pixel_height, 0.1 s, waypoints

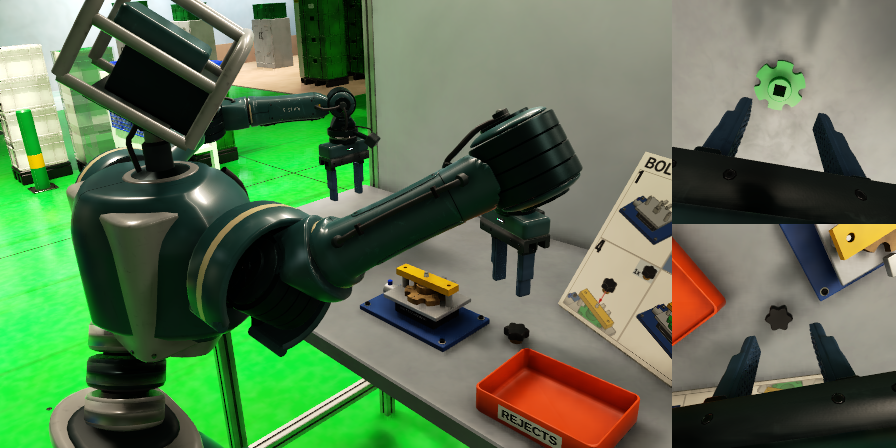R 249 446 831, 0 100 0, -36 0 93, 50. L -4 443 1307, 0 100 0, -80 0 -60, 62. Base. Camera 555, -2 37 93, 100 6 0

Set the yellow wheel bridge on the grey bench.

R497271121500521500500 L345191112 B500500500
